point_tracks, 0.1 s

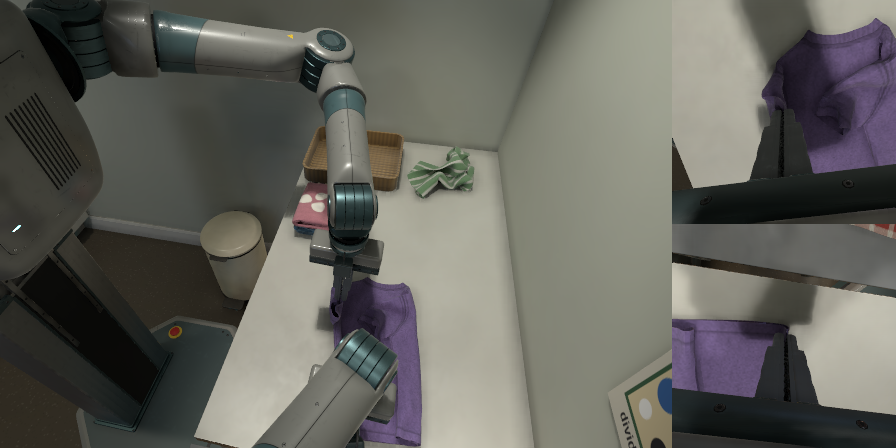R 3 346 682, -12 65 75, -97 -23 4, 2. L 12 144 809, -6 66 75, 98 18 -9, 2. Base. Camera 772, -1 -67 -74
0: (346.8, 397.4, 0.592)
1: (343.1, 419.8, 0.682)
2: (330.8, 416.6, 0.683)
10: (344.7, 257.6, 0.719)
11: (345.6, 292.7, 0.808)
12: (335.3, 290.6, 0.810)
base: (0.000, 0.000, 0.000)

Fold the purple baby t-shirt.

0: (361.0, 400.2, 0.588)
1: (348.7, 420.7, 0.679)
2: (337.9, 417.6, 0.678)
10: (364.9, 257.4, 0.710)
11: (360.0, 292.4, 0.800)
12: (350.6, 290.2, 0.801)
